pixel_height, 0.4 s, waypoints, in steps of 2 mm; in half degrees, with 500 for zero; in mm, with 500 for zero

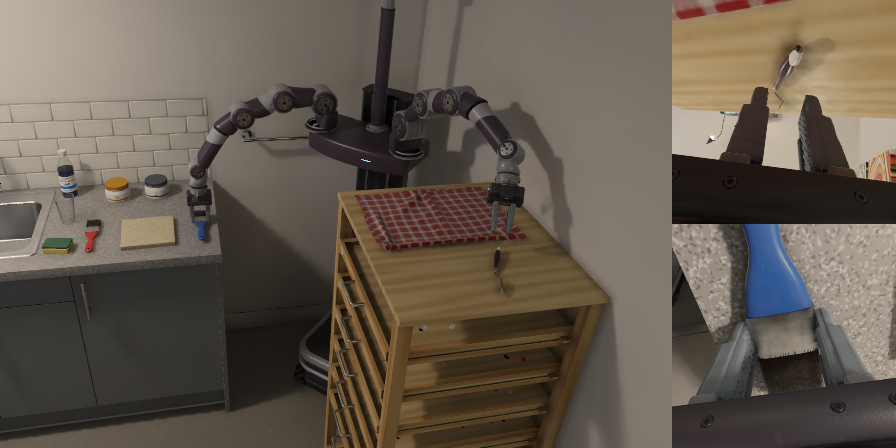R -482 1308 2127, -1 100 -1, -97 -1 -23, 50. L 505 884 1452, -14 74 -66, 98 0 -21, 28. Camera 1334, 3 52 85, 100 -5 0

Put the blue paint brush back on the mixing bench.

R199219010501500501493 L500228225
